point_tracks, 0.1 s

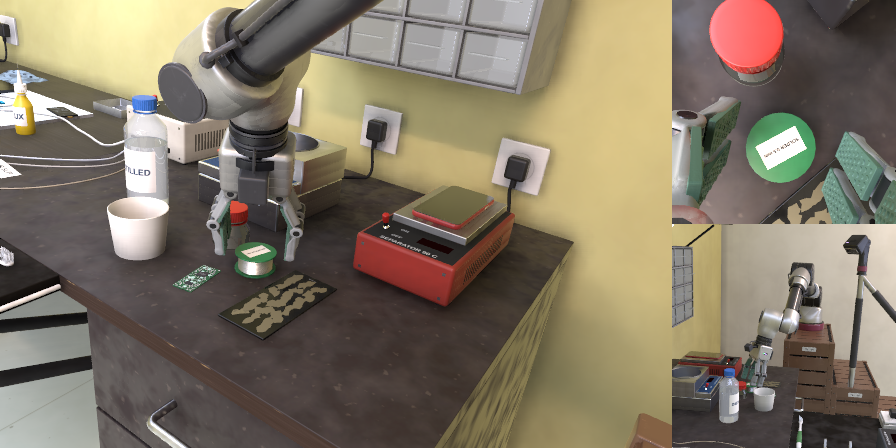R -101 17 688, -11 75 66, 99 9 5, 74. Camera 355, 11 -91 -41
0: (257.3, 159.1, 0.609)
1: (219.6, 232.8, 0.685)
2: (292.8, 239.6, 0.690)

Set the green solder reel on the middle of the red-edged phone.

0: (256.5, 169.1, 0.614)
1: (219.1, 241.2, 0.690)
2: (291.8, 247.9, 0.695)
